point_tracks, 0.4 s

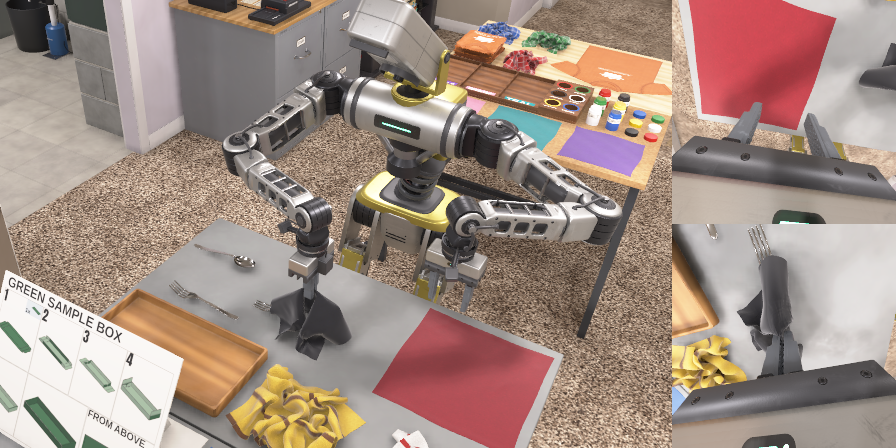R -56 149 1524, -5 80 60, 51 -49 70, 3. L 230 153 1414, -5 80 60, -86 -34 38, 60. Base. Camera 1952, 5 -80 -59
0: (311.1, 248.0, 1.452)
1: (306.6, 293.4, 1.516)
2: (312.3, 287.5, 1.532)
10: (456.7, 252.1, 1.342)
11: (429.5, 290.2, 1.429)
12: (465.8, 305.0, 1.399)
base: (0.000, 0.000, 0.000)

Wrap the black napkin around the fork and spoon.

0: (306.7, 253.6, 1.469)
1: (302.8, 297.9, 1.533)
2: (307.8, 292.6, 1.548)
10: (456.6, 252.0, 1.343)
11: (429.5, 290.1, 1.429)
12: (465.7, 304.9, 1.399)
